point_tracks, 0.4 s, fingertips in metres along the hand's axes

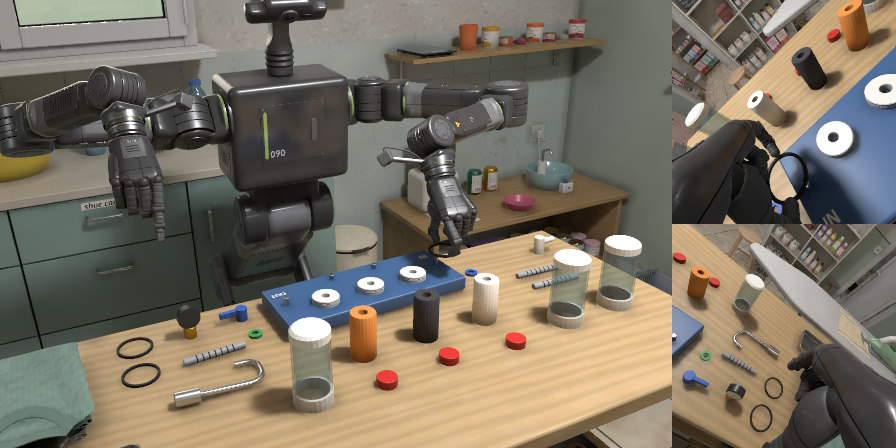R -294 -5 1003, 3 92 39, 41 34 -85, 71, tips 15 -12 123, 15 105 124, 6 43 74, -10 40 66, -21 39 60. L 205 51 1186, 3 92 38, -28 -36 89, 33, tips 15 -15 108, 15 -80 110, 6 -45 63, -10 -42 56, -22 -41 51. Camera 576, -3 -92 -39
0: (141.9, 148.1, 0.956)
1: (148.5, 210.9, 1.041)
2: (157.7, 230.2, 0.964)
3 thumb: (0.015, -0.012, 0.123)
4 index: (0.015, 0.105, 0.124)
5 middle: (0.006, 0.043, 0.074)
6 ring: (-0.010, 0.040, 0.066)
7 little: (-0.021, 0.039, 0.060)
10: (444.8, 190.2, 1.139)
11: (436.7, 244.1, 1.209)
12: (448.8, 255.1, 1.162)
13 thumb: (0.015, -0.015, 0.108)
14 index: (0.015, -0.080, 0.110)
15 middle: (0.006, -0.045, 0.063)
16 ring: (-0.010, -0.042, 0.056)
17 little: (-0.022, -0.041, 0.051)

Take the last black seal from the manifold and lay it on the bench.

0: (141.9, 148.2, 0.956)
1: (148.5, 211.0, 1.041)
2: (157.6, 230.3, 0.964)
4 index: (0.015, 0.106, 0.124)
6 ring: (-0.010, 0.040, 0.065)
10: (470.6, 184.0, 1.169)
11: (462.6, 238.3, 1.232)
12: (472.2, 245.7, 1.199)
13 thumb: (0.015, -0.020, 0.108)
14 index: (0.016, -0.074, 0.109)
17 little: (-0.021, -0.041, 0.051)
